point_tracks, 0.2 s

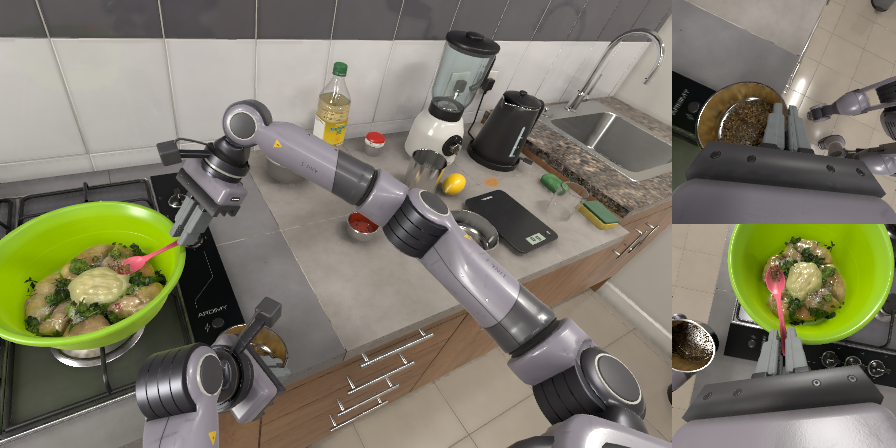R -242 15 593, -56 77 30, -70 -64 32, 11. L -88 217 541, 29 32 90, 68 60 -43, 8. Camera 624, 17 -71 -68
0: (218.6, 171.9, 0.556)
1: (189.3, 239.0, 0.588)
2: (178.1, 226.4, 0.598)
10: (230.2, 375.6, 0.433)
11: (280.6, 379.0, 0.536)
12: (269.0, 364.3, 0.547)

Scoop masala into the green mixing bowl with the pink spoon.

0: (208.1, 169.8, 0.540)
1: (179.9, 231.7, 0.588)
2: (171.9, 223.2, 0.592)
10: (230.4, 375.5, 0.433)
11: (279.1, 376.7, 0.537)
12: (270.7, 366.2, 0.546)
